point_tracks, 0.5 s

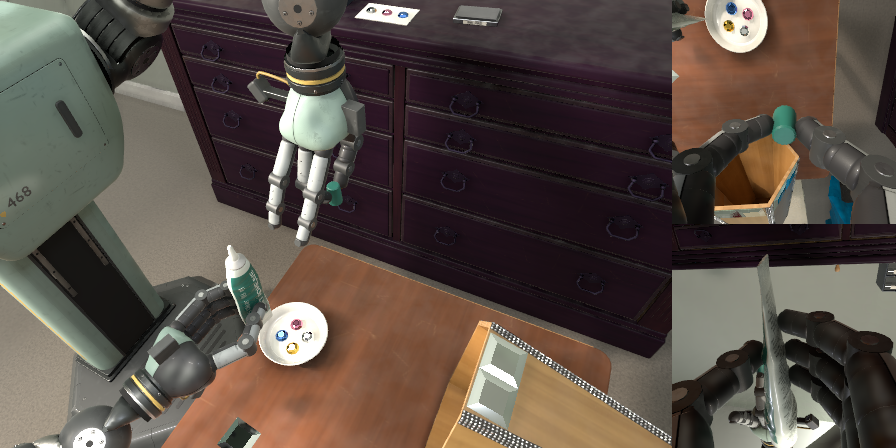R -124 111 633, 66 -60 45, -74 -45 49, 11, tips 0 -21 145, 23 5 145, 0 7 146, -23 9 147. L -5 -48 571, 10 67 74, 60 -63 49, 14, tips 0 17 144, 23 -83 143, 0 -14 146, -23 -87 141. Camera 698, -8 -66 -75
0: (174.4, 367.5, 0.579)
1: (252.6, 309.3, 0.625)
2: (238.3, 297.3, 0.640)
3: (0.000, -0.021, 0.145)
4: (0.023, 0.005, 0.145)
5: (0.000, 0.007, 0.146)
6: (-0.023, 0.009, 0.147)
10: (319.5, 101.9, 0.482)
11: (339.2, 176.9, 0.579)
12: (322.9, 192.7, 0.563)
13: (0.000, 0.017, 0.144)
14: (0.023, -0.083, 0.143)
15: (0.000, -0.014, 0.146)
16: (-0.023, -0.087, 0.141)

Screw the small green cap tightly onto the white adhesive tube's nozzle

0: (174.5, 367.4, 0.579)
1: (250.1, 307.0, 0.628)
2: (240.8, 299.2, 0.637)
3: (0.000, -0.012, 0.142)
4: (0.023, 0.000, 0.143)
5: (0.000, 0.002, 0.144)
6: (-0.023, 0.002, 0.144)
10: (248.6, 101.2, 0.439)
11: (273.6, 184.9, 0.534)
12: (271.4, 197.0, 0.521)
13: (0.000, 0.013, 0.143)
15: (0.000, -0.006, 0.143)
16: (-0.023, -0.091, 0.138)
